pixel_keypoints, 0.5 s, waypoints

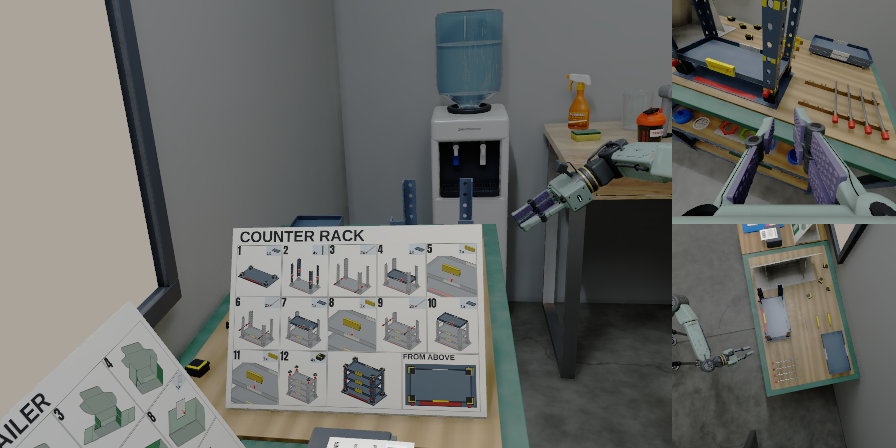R 441 -8 1437, -80 57 17, -13 -45 89, 24. Base. Camera 627, -7 -94 -33

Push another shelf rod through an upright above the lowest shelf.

R689482581642510591642500590
